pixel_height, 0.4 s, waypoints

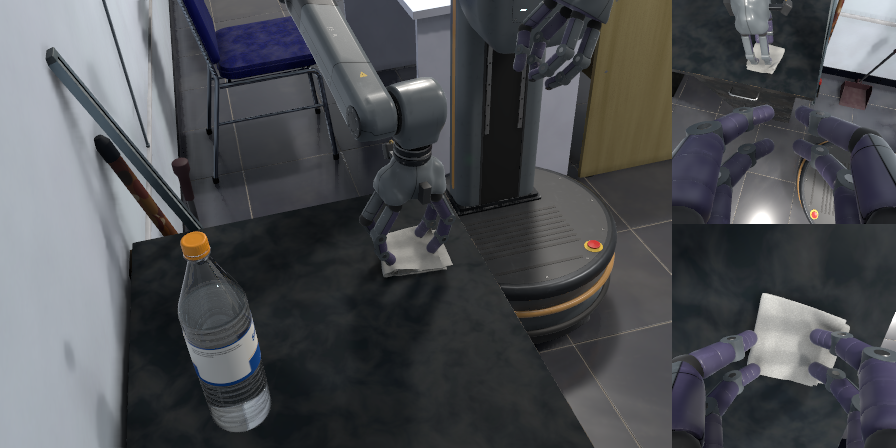R 45 783 931, -9 100 2, 92 7 38, 59, tips 22 -39 176, 22 39 176, -22 39 177, -22 -40 176. L 293 577 1118, -53 81 -23, -40 0 92, 23, tips 22 21 176, 22 -21 176, -22 -21 176, -22 21 176. Camera 817, -6 62 79, 100 10 0

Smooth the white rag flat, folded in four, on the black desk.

R404231057502500495501t500500500i500500500m500500499r500501500 L535071239500500500499t500500500i500500500m500499500r500500500
